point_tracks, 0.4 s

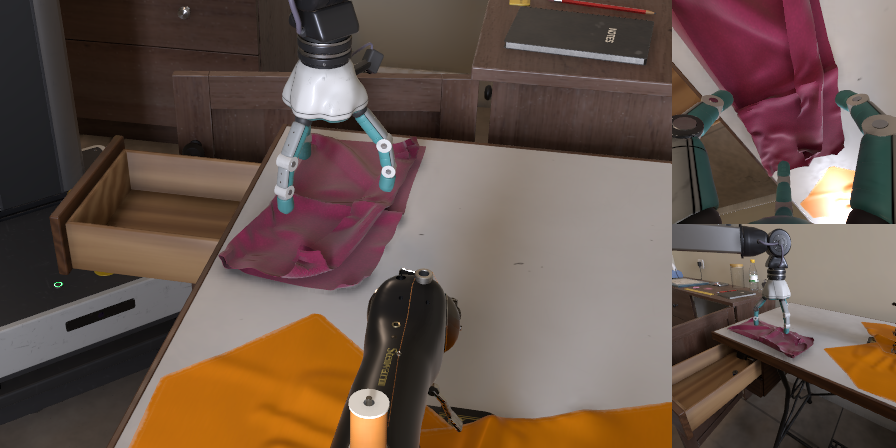R -12 -56 1258, 0 84 54, 38 50 -78, 125, tips 0 -70 147, 61 36 147, -61 35 147. Camera 1458, 0 -84 -54
0: (324.0, 81.4, 1.193)
1: (302.4, 147.7, 1.314)
2: (348.8, 205.0, 1.201)
3: (0.000, -0.070, 0.147)
4: (0.061, 0.036, 0.147)
5: (-0.061, 0.035, 0.147)

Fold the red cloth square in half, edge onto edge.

0: (310.5, 89.9, 1.176)
1: (278.6, 166.5, 1.276)
2: (347.5, 203.3, 1.205)
3: (0.000, -0.057, 0.147)
4: (0.046, 0.027, 0.147)
5: (-0.048, 0.028, 0.147)
